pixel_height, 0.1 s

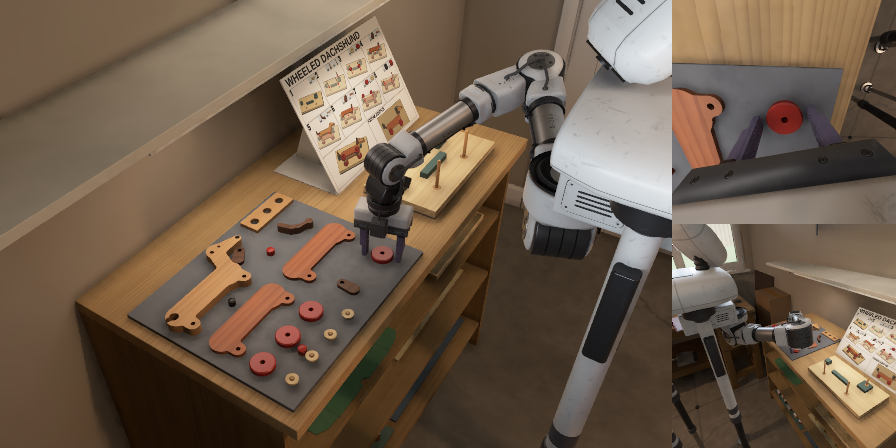R 84 933 1027, 0 100 0, 95 0 -32, 62. Base. Camera 956, -1 64 77, 100 1 0

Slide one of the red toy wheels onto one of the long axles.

R381251023500500500475
